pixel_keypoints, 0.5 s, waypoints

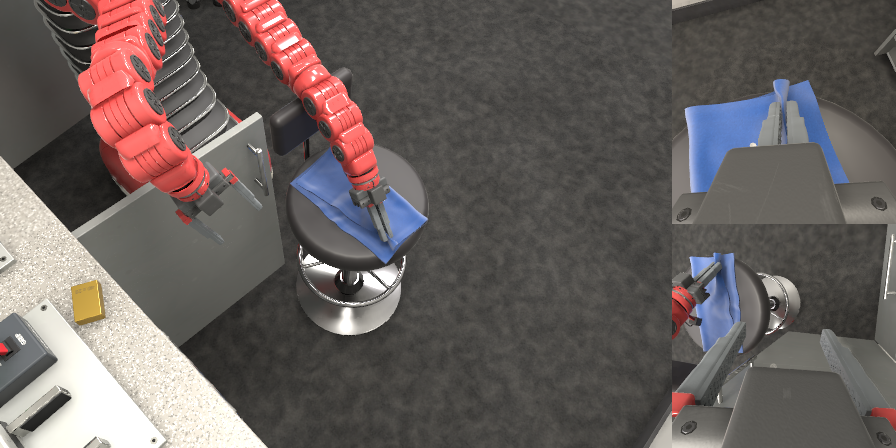R -177 -5 955, 34 41 84, -74 67 -3, 80. L 116 24 1252, 35 83 43, -81 50 -30, 5. Camera 1716, 2 -48 -88

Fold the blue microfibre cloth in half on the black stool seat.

R363447500 L535445492546517491557507493
